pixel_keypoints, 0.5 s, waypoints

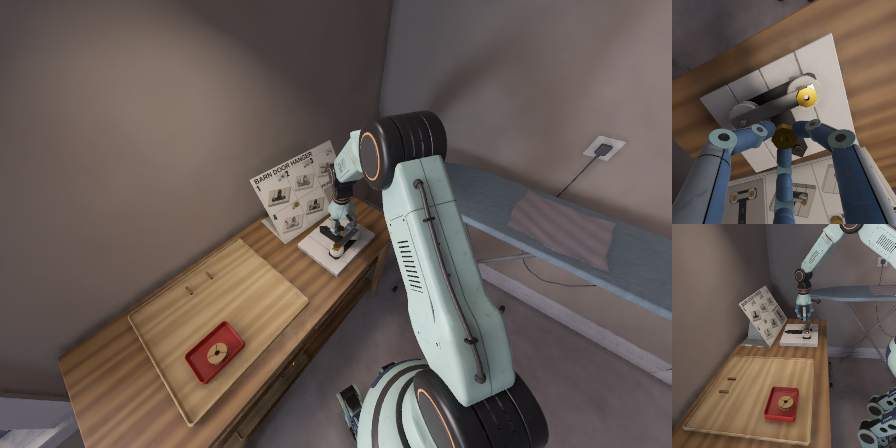R 19 16 862, 0 66 75, -100 -6 5, 23, tips 0 -20 146, 17 10 147, -17 10 146. Base. Camera 790, 0 -66 -75

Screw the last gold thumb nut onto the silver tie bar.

R514464521516497522509498516t500509496i486492493m510495496 B500500500
